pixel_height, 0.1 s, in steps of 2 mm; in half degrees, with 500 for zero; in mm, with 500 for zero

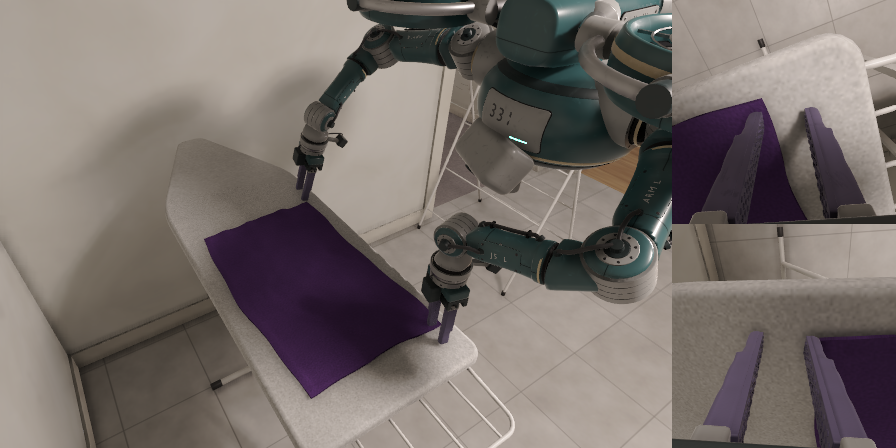R -90 681 1021, -22 97 10, 38 18 -91, 34. L 193 687 562, 0 100 0, 30 0 -95, 34. Camera 1585, 0 61 79, 100 0 0

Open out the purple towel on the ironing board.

R294184460502500502500 L436328457500500500500
